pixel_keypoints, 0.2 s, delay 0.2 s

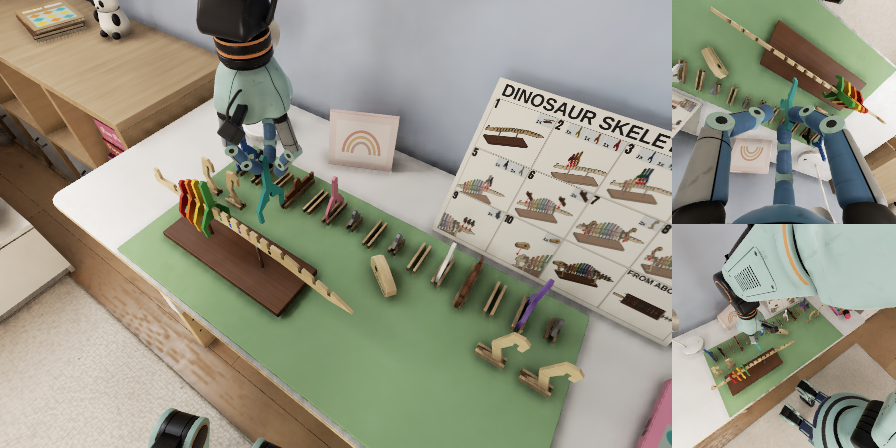R -98 -89 525, 0 63 78, -81 -45 37, 18, tips 0 -23 146, 13 7 148, -12 7 148. Base. Camera 600, 0 -63 -78

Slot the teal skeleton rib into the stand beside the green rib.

R348285512380406516369396505t500500500i496499498m503500499 B500500500
